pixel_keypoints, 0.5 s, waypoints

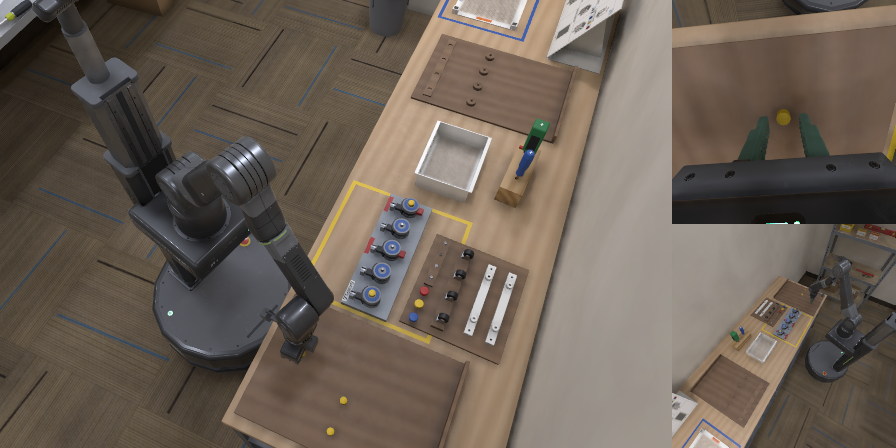R -90 323 1392, 0 50 86, 40 -79 46, 35. Base. Camera 2189, 0 -50 -86

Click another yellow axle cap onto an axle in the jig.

R462668514
